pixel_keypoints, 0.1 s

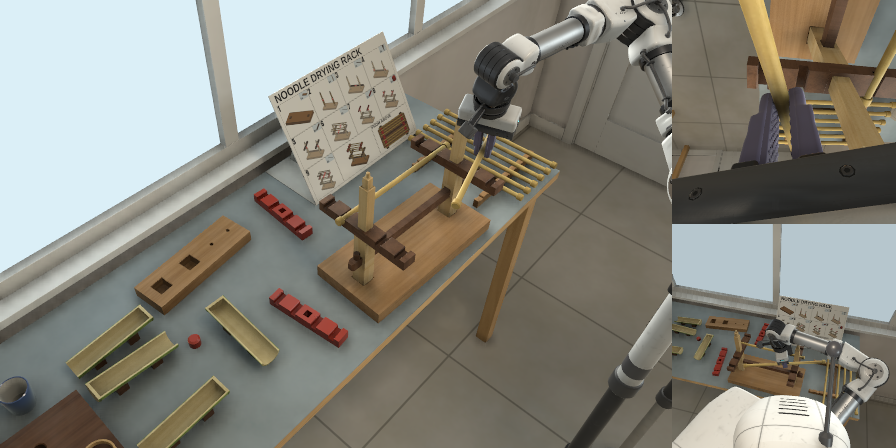R 303 -154 1262, 8 56 82, -90 -31 30, 11. Base. Camera 1100, 0 -69 -72

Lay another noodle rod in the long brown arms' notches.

R633362485633426485625421484 B500500500
